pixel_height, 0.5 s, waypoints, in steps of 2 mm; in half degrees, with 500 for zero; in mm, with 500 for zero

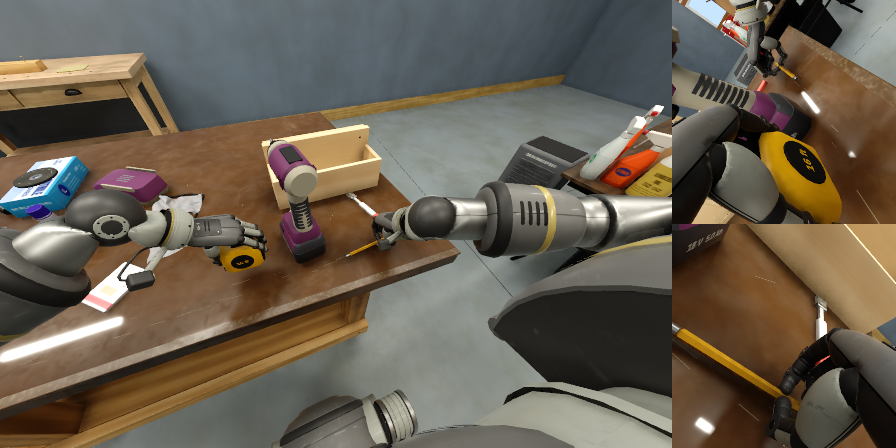R 111 442 343, 0 100 0, -35 0 94, 0, tips 14 32 89, 16 45 90, 5 38 53, -8 34 48, -18 35 43. L -191 372 258, 3 98 20, -93 10 -35, 75, tips 13 3 105, 18 -87 105, 3 -83 106, -10 -81 102, -22 -78 91. Camera 1328, 0 74 67, 100 0 0

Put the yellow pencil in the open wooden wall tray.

R382228467500501500500t502511493i502489493m500500499r500500501l501499501 L229234499500500499485t499478502i499513503m501513499r500500500l499497499
